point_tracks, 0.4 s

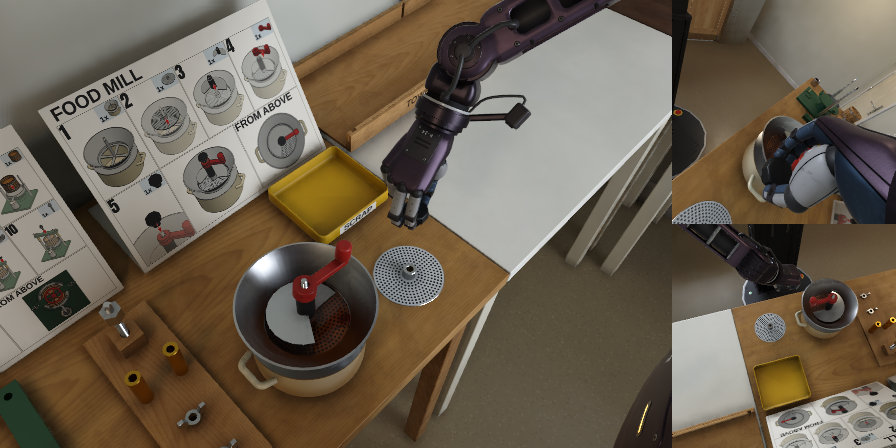R 102 -17 722, 0 61 79, -61 63 -49, 28, tips 12 18 105, 20 58 105, 5 58 105, -8 36 47, -18 35 43. Base. Camera 804, 0 -61 -79
0: (426.1, 141.6, 0.627)
1: (424.2, 198.4, 0.734)
2: (404.2, 221.3, 0.711)
3: (0.012, 0.018, 0.105)
4: (0.020, 0.058, 0.105)
5: (0.005, 0.058, 0.105)
6: (-0.008, 0.036, 0.047)
7: (-0.018, 0.035, 0.043)
base: (0.000, 0.000, 0.000)

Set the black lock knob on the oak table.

0: (453.8, 152.3, 0.672)
1: (448.8, 209.7, 0.772)
2: (430.5, 220.3, 0.761)
3: (0.014, 0.040, 0.098)
4: (0.018, 0.045, 0.102)
5: (0.005, 0.047, 0.101)
6: (-0.008, 0.035, 0.048)
